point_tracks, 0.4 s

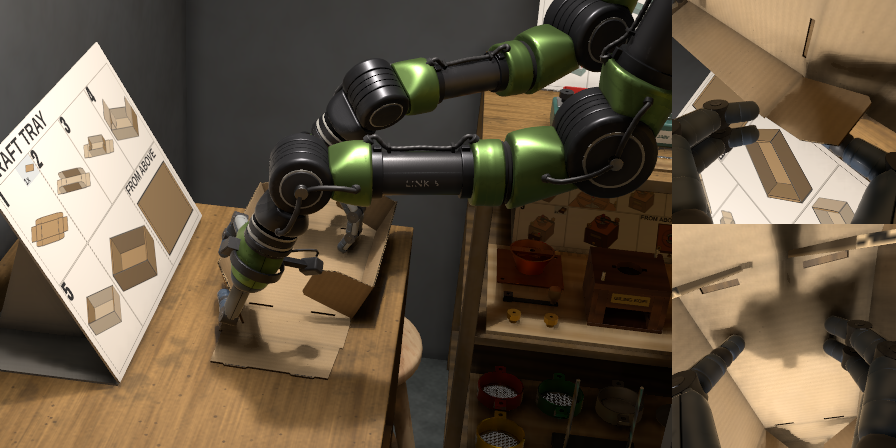R -29 14 1628, -7 91 42, 95 18 -24, 73, tips 0 -46 146, 12 44 146, -12 44 146. L -141 67 1444, -40 26 88, -17 92 -35, 40, tips 0 29 129, 12 -28 131, -12 -28 131. Camera 1642, 6 -87 -48
0: (320.4, 155.7, 1.578)
1: (285.0, 226.8, 1.640)
2: (345.7, 238.7, 1.617)
3: (0.000, -0.046, 0.146)
4: (0.012, 0.044, 0.146)
5: (-0.012, 0.044, 0.146)
10: (257.1, 252.7, 1.339)
11: (220.7, 296.9, 1.434)
12: (230.0, 253.5, 1.455)
13: (0.000, 0.029, 0.129)
14: (0.012, -0.028, 0.131)
15: (-0.012, -0.028, 0.131)

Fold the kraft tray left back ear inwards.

0: (321.3, 162.8, 1.585)
1: (285.0, 233.1, 1.646)
2: (346.5, 245.6, 1.623)
3: (0.000, -0.049, 0.146)
4: (0.012, 0.040, 0.148)
5: (-0.012, 0.045, 0.146)
10: (280.1, 233.2, 1.364)
11: (259.0, 282.3, 1.464)
12: (267.3, 240.0, 1.485)
13: (0.000, 0.029, 0.130)
14: (0.012, -0.028, 0.130)
